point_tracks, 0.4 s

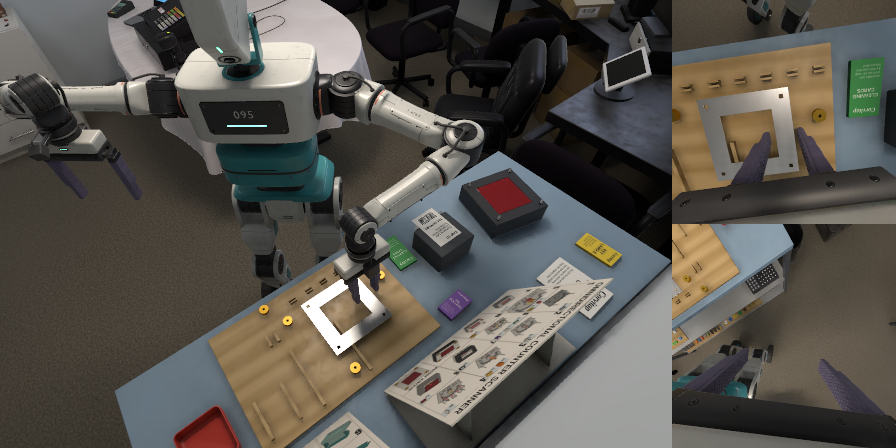R -532 -74 910, 7 62 78, -99 -3 11, 128. L 75 173 995, 11 66 74, 81 -49 32, 48. Base. Camera 930, -7 -62 -78
0: (78.1, 152.3, 0.817)
1: (137.6, 192.2, 0.902)
2: (79.0, 190.9, 0.918)
10: (361.6, 263.3, 0.906)
11: (374.7, 283.5, 1.006)
12: (353.8, 298.0, 0.984)
base: (0.000, 0.000, 0.000)

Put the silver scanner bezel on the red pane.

0: (78.2, 152.3, 0.817)
1: (137.6, 192.2, 0.902)
2: (79.0, 191.0, 0.918)
10: (361.5, 266.4, 0.920)
11: (375.0, 286.1, 1.019)
12: (354.1, 300.4, 0.998)
